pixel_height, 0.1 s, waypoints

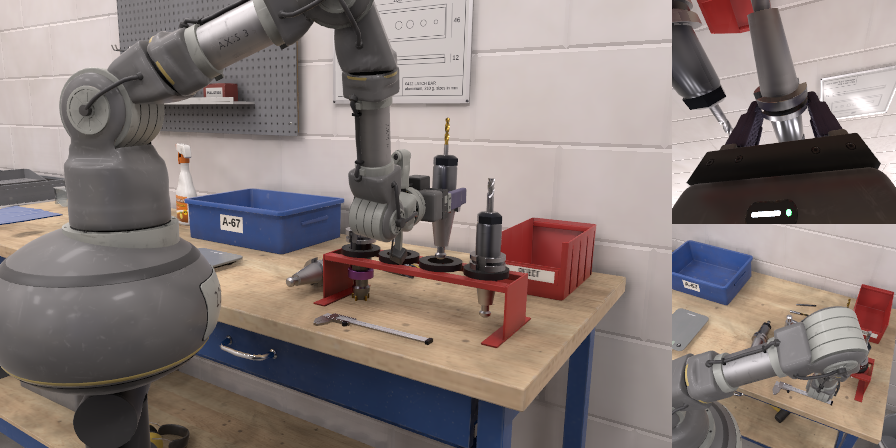R 195 162 1087, 59 -3 80, -80 0 59, 63. Camera 397, 0 20 98, 100 0 0

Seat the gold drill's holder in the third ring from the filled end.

R440215196499499500490
